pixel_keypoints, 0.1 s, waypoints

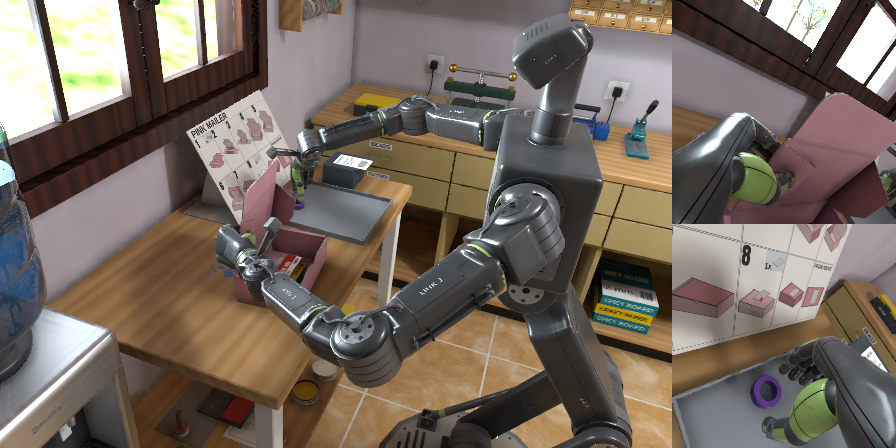R -113 -95 1622, -4 86 51, -23 -51 83, 54, tips 15 12 125, 21 81 125, 4 81 125, -13 82 122, -27 83 109. L -201 17 1211, 14 -20 97, 94 34 -7, 2, tips 13 -39 123, 18 -56 125, 3 -56 123, -14 -55 122, -27 -57 109. Base. Camera 1644, 5 -85 -52

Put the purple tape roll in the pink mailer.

R460398508461462506457443510t500500500i500500500r500501500l500500500 L390530501412513501406509501t499474488i501517492m501508496r501504498l500500500 B500500500
